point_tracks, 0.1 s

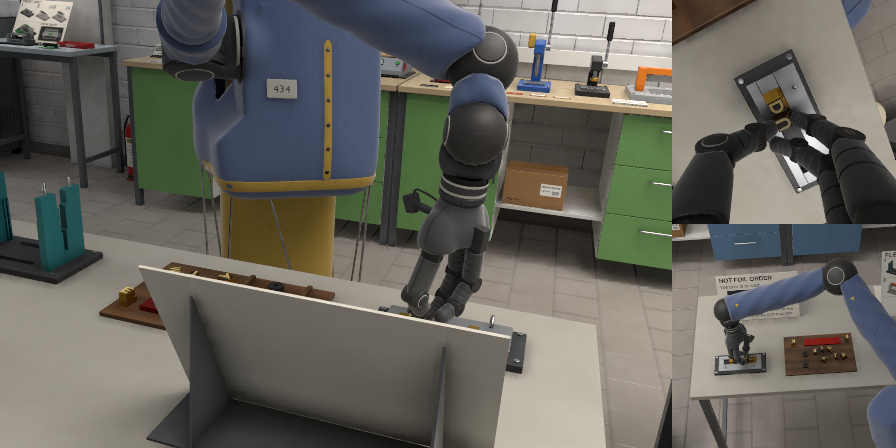R 140 124 923, -11 89 45, 74 -22 63, 2, tips 0 -20 176, 15 17 180, -15 -7 164. Base. Camera 1358, 4 -94 -35
0: (451.6, 236.2, 0.870)
1: (429.8, 314.1, 0.916)
2: (440.1, 309.2, 0.930)
3: (0.000, -0.020, 0.176)
4: (0.015, 0.017, 0.180)
5: (-0.015, -0.007, 0.164)
base: (0.000, 0.000, 0.000)

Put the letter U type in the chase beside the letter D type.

0: (448.4, 238.0, 0.872)
1: (427.3, 315.5, 0.919)
2: (436.5, 311.2, 0.931)
3: (0.000, -0.015, 0.175)
4: (0.015, 0.013, 0.179)
5: (-0.015, -0.008, 0.164)
